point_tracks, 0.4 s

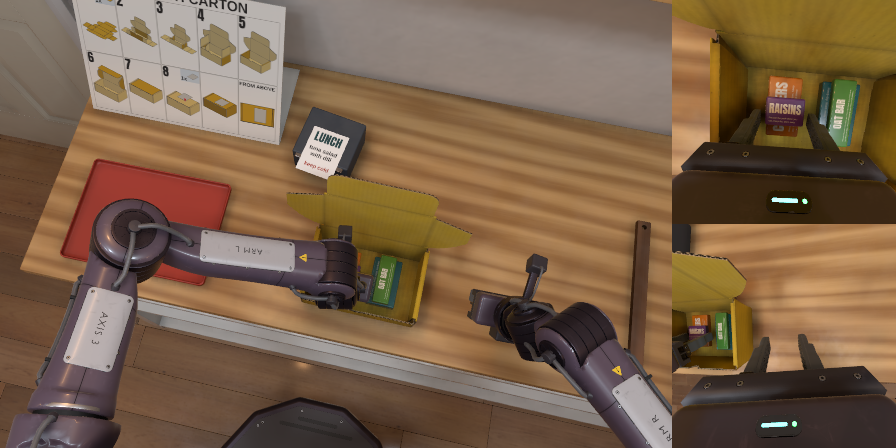R 265 130 1014, -6 -8 99, 98 20 7, 40. L 15 105 1135, 7 2 100, 97 21 -7, 66. Base. Camera 2023, 0 -32 -95
0: (512.4, 314.9, 0.895)
1: (471.0, 295.0, 1.012)
2: (504.2, 301.5, 1.016)
10: (338.7, 282.1, 1.015)
11: (364.4, 281.8, 1.132)
12: (321.1, 272.2, 1.138)
base: (0.000, 0.000, 0.000)

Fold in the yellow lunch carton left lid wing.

0: (507.6, 314.5, 0.894)
1: (468.6, 295.5, 1.012)
2: (499.2, 301.4, 1.016)
10: (338.3, 279.6, 0.995)
11: (364.6, 279.5, 1.111)
12: (320.4, 269.7, 1.117)
